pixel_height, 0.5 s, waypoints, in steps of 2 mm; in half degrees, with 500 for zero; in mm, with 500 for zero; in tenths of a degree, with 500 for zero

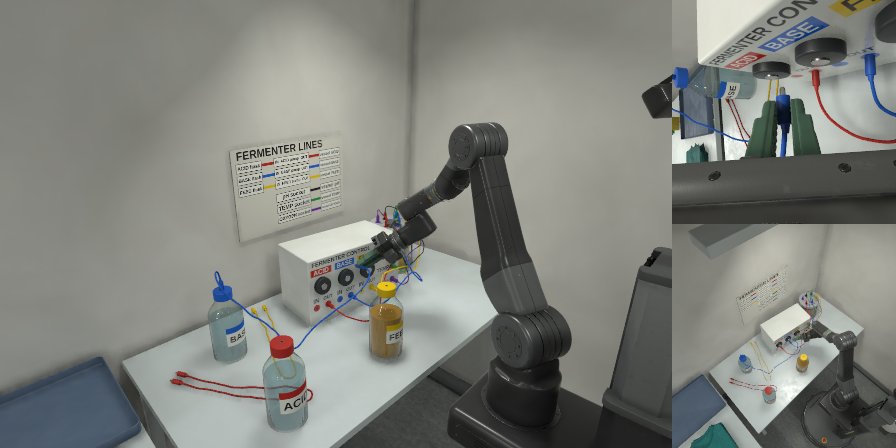R 70 561 1187, -82 57 4, 53 73 43, 12. Base. Camera 1537, -1 33 94, 100 3 0

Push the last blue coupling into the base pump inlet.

R359278456498508517488 B500501500
